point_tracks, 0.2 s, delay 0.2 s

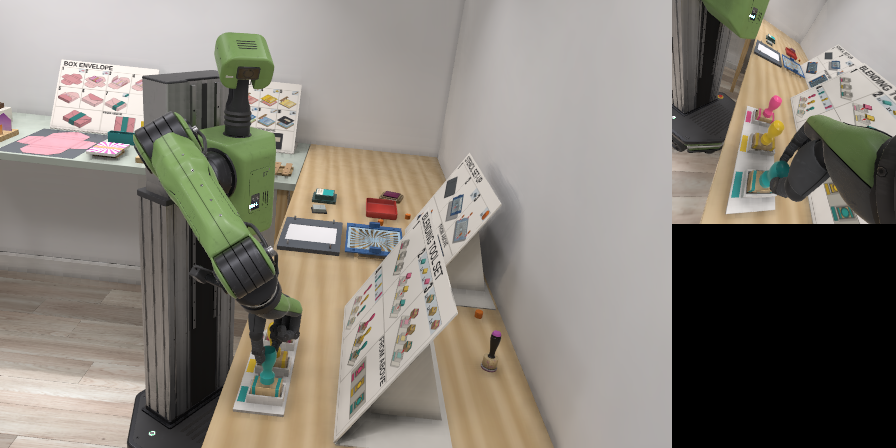R -112 211 956, -11 93 35, 47 -26 84, 13, tips 17 26 124, 16 65 125, 7 44 72, -10 41 64. Base. Camera 675, 10 -92 -39
0: (273.0, 285.3, 0.915)
1: (262.4, 354.0, 0.942)
2: (273.8, 345.1, 0.970)
3: (0.017, 0.026, 0.124)
4: (0.016, 0.065, 0.125)
5: (0.007, 0.044, 0.072)
6: (-0.010, 0.041, 0.064)
base: (0.000, 0.000, 0.000)

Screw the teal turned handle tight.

0: (273.0, 285.3, 0.915)
1: (261.2, 354.8, 0.940)
2: (274.8, 344.3, 0.973)
3: (0.006, 0.024, 0.124)
4: (0.025, 0.068, 0.125)
5: (0.007, 0.044, 0.071)
